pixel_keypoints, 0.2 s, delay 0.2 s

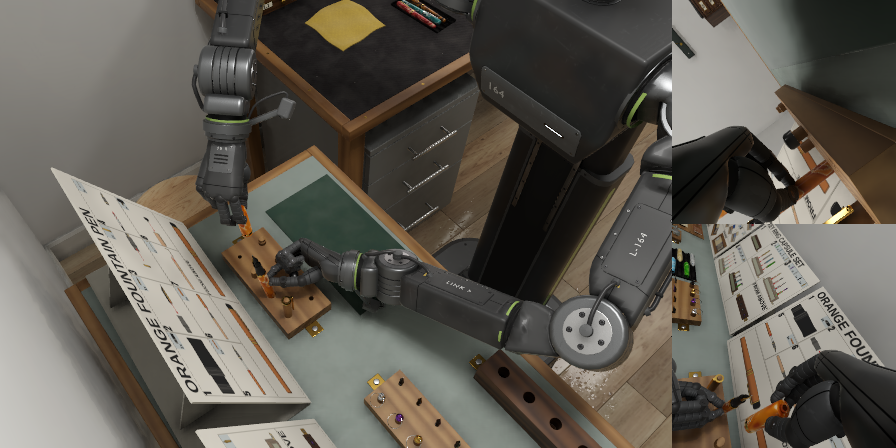R -141 -19 883, 4 58 82, -18 81 -56, 10, tips 13 28 104, 20 51 105, 6 50 105, -9 35 47, -18 35 43. L -103 88 978, -90 41 -12, 41 75 -53, 0, tips 13 -35 103, 14 -46 105, 6 -36 57, -9 -35 51, -18 -34 46. Base. Camera 917, 0 -58 -81

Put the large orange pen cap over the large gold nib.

R379419461401493462406507469t501512496i499495498m500494497r500500500l500500500 L501537498437589498432575498t501498500i501506498r500500500l500500500 B500500500
